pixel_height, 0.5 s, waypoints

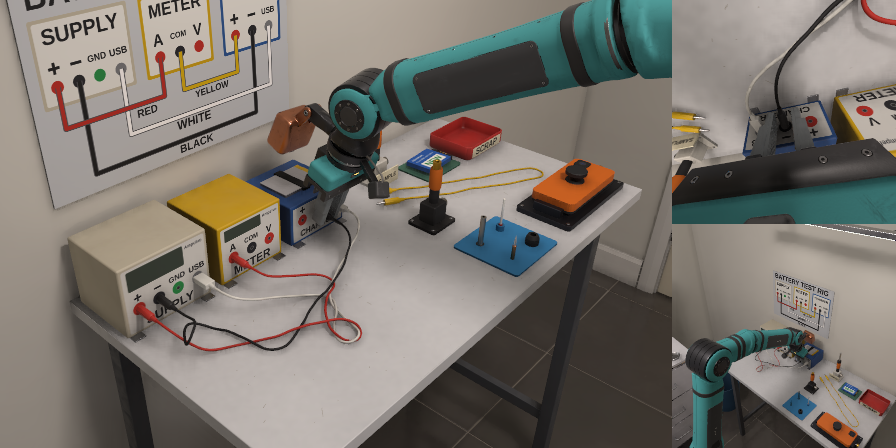R -10 611 1005, -25 94 23, -68 0 -74, 21. Camera 658, 1 53 85, 100 -1 0

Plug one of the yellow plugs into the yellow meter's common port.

R350184086500468500500
